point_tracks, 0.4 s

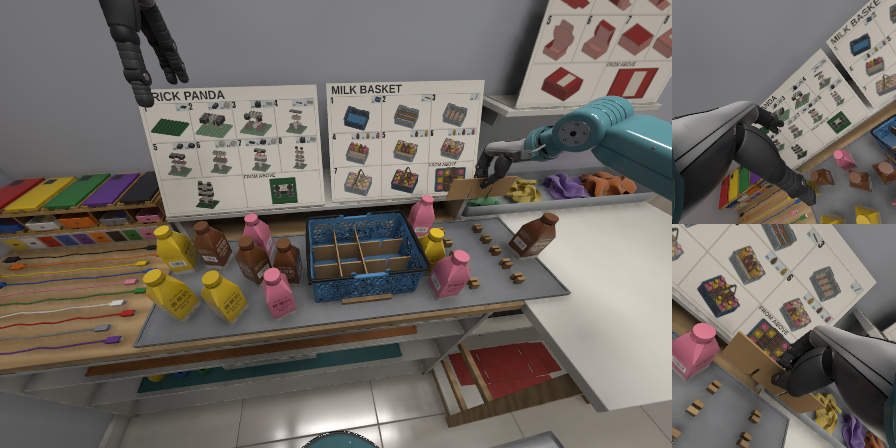R 374 -107 570, -1 66 76, -13 -75 65, 0, tips 16 39 123, 23 51 124, 4 52 125. L -225 -183 291, 0 72 69, 18 68 -71, 96, tips 15 12 123, 21 -106 124, 4 -106 125. Camera 511, 0 -72 -69
0: (510.2, 136.3, 0.480)
1: (484.0, 183.4, 0.564)
2: (479.6, 178.5, 0.577)
3: (0.016, 0.039, 0.123)
4: (0.023, 0.051, 0.124)
5: (0.004, 0.052, 0.125)
10: (92.5, -67.4, 0.208)
11: (142.4, 94.3, 0.250)
12: (176.3, 72.9, 0.332)
13: (0.015, 0.012, 0.123)
14: (0.021, -0.106, 0.124)
15: (0.004, -0.106, 0.125)

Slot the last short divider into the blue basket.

0: (504.8, 125.1, 0.449)
1: (477.9, 176.8, 0.533)
2: (471.9, 171.9, 0.545)
3: (0.018, 0.065, 0.111)
4: (0.019, 0.035, 0.116)
5: (0.004, 0.044, 0.120)
10: (92.2, -68.2, 0.208)
11: (142.2, 93.8, 0.250)
12: (176.2, 72.4, 0.332)
